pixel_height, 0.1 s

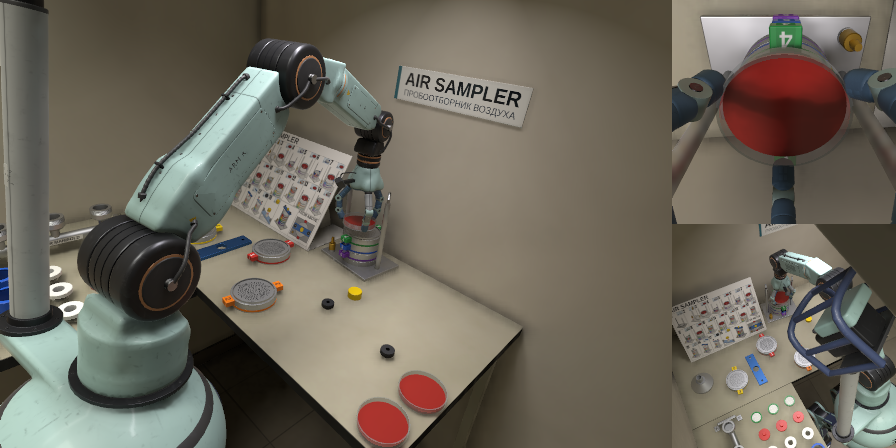R 111 448 975, 0 100 -1, -18 1 98, 84, tips 0 -50 146, 44 25 147, -43 24 147. Base. Camera 586, 4 43 90, 99 -10 0

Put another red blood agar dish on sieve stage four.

R364218133501500499485t500512498i481490497m519492497 B500500500
